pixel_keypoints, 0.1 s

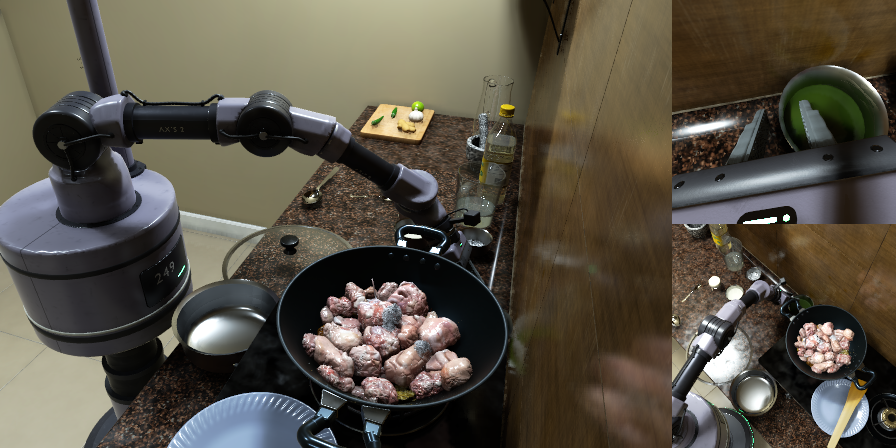R 298 159 1046, 54 84 9, -36 33 -88, 40. Camera 764, 1 -83 -55

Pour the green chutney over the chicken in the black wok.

R615547502648609502645631502
